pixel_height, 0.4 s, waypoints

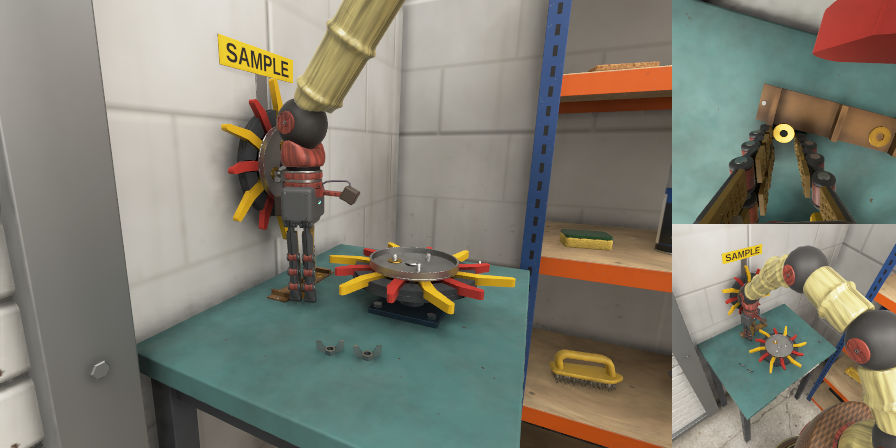R -54 240 599, 0 100 0, 20 0 98, 23. Base. Camera 260, 0 21 98, 100 0 0

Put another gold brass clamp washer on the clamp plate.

R305261066504502507496 B500500500
